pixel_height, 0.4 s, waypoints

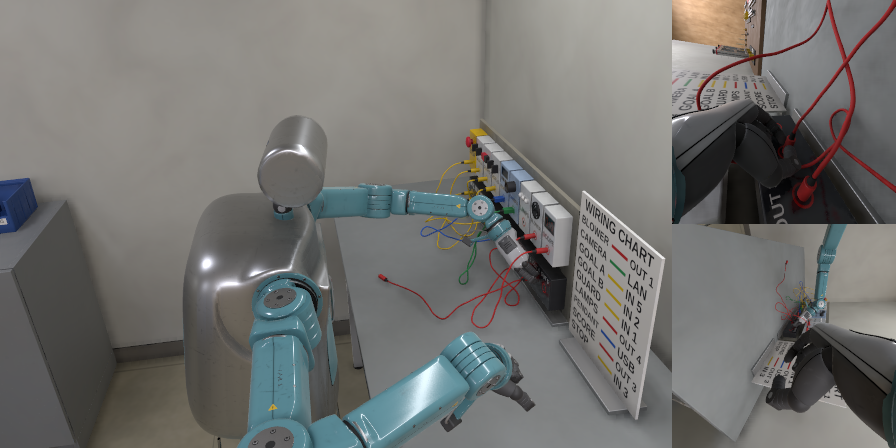R 242 693 760, 67 74 7, -9 0 100, 15, tips 17 26 106, 17 68 108, 6 43 74. L 433 849 1336, 62 79 5, -8 0 100, 2, tips 21 -33 107, 19 -56 108, 6 -45 63. Base. Camera 921, -4 44 90, 100 9 0

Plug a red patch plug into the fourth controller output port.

R524390229500500500501t500500500i500500500m500500499 L528275080500500495510t495506500i498489500m500502508 B500500500
